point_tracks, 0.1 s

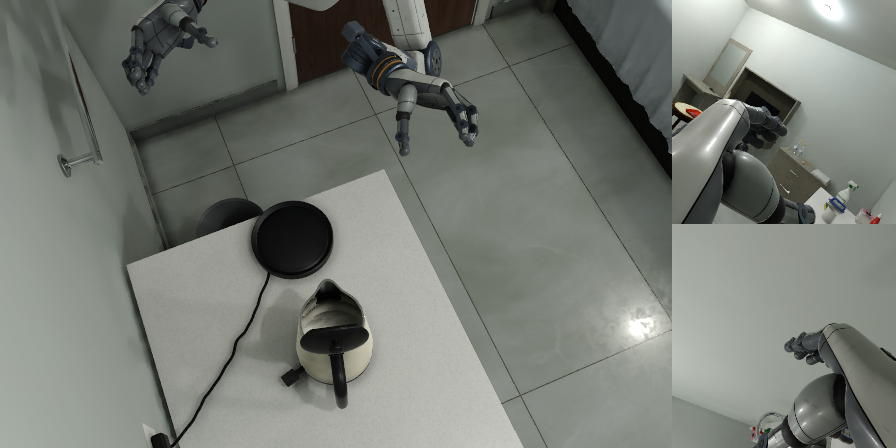R -235 -239 981, 44 72 -53, -88 46 -11, 96, tips 15 -12 123, 21 106 124, 4 106 125, -13 107 122, -28 104 102. L 146 -125 1019, 5 94 -34, -92 18 36, 78, tips 15 -2 125, 21 -94 126, 4 -96 125, -12 -94 122, -27 -91 108. Camera 2299, -2 -41 -91
0: (148.1, 11.1, 1.045)
1: (208.7, 40.3, 0.987)
2: (135.6, 74.8, 0.975)
3: (0.015, -0.012, 0.123)
4: (0.021, 0.106, 0.124)
5: (0.004, 0.106, 0.125)
6: (-0.013, 0.107, 0.122)
7: (-0.028, 0.104, 0.102)
10: (424.9, 70.3, 1.059)
11: (401.5, 146.6, 1.036)
12: (464.6, 132.0, 1.001)
13: (0.015, -0.002, 0.125)
14: (0.021, -0.094, 0.126)
15: (0.004, -0.096, 0.125)
16: (-0.012, -0.094, 0.122)
17: (-0.027, -0.091, 0.108)

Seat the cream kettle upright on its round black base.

0: (148.1, 11.1, 1.045)
1: (208.7, 40.4, 0.987)
2: (135.5, 74.9, 0.975)
10: (409.8, 89.9, 1.074)
11: (382.2, 167.3, 1.083)
12: (435.8, 160.0, 1.026)
13: (0.015, 0.000, 0.125)
14: (0.021, -0.095, 0.126)
15: (0.004, -0.095, 0.125)
16: (-0.013, -0.094, 0.122)
17: (-0.028, -0.095, 0.107)
